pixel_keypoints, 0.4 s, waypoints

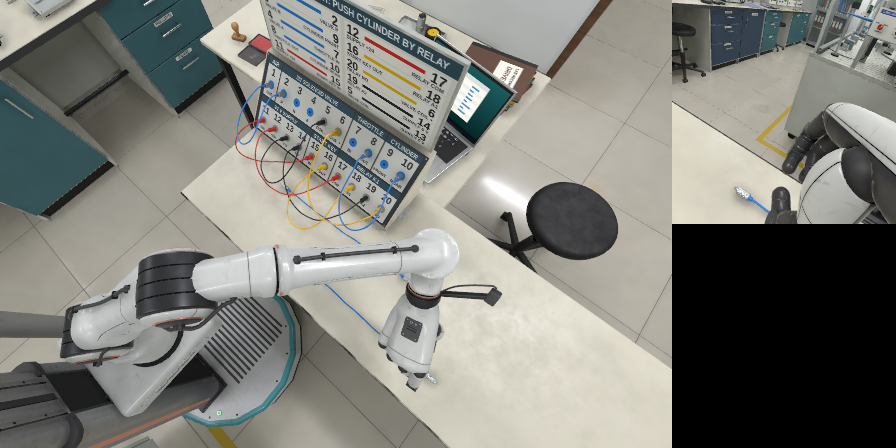R 202 303 687, 32 54 78, -50 80 -34, 8, tips 24 46 155, 25 88 156, 9 62 105, -14 57 94, -30 56 84. Base. Camera 892, -5 -35 -93

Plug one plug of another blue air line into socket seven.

R588711600599722575594734582t500500500i500499501m500500500r500500500l500501499 B500500500
